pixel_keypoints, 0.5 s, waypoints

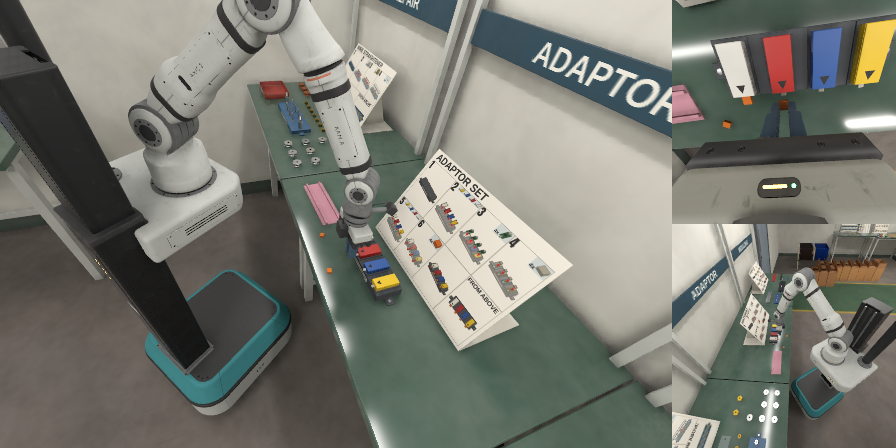R 41 73 824, -8 71 70, 30 69 -66, 12. Base. Camera 1480, 7 -71 -70

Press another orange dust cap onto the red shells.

R518496508512539502515547512 B500500500
